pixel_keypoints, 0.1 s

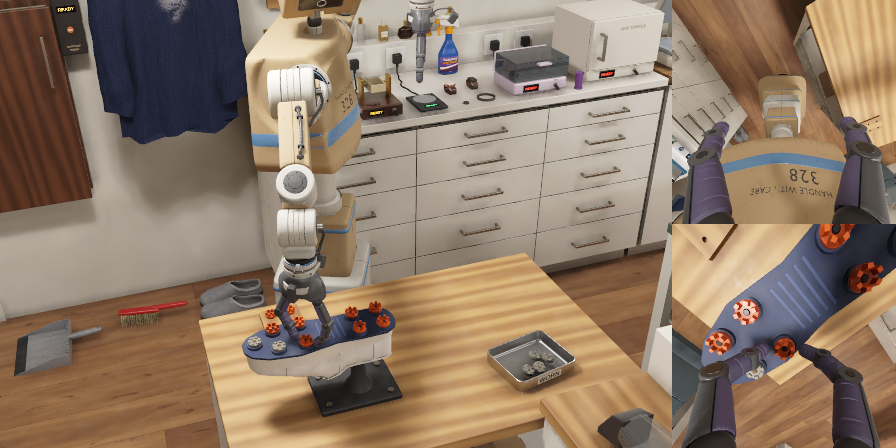R -57 211 1435, 4 87 50, 88 20 -42, 33, tips 0 -25 146, 0 25 146. L 211 -390 1894, 4 87 50, -14 50 -85, 126, tips 0 75 146, 0 -74 147. Base. Camera 1880, -4 -87 -50

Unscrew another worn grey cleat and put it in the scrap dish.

R465586499456658500482671498t500499500i500500500 L584193500 B500500500
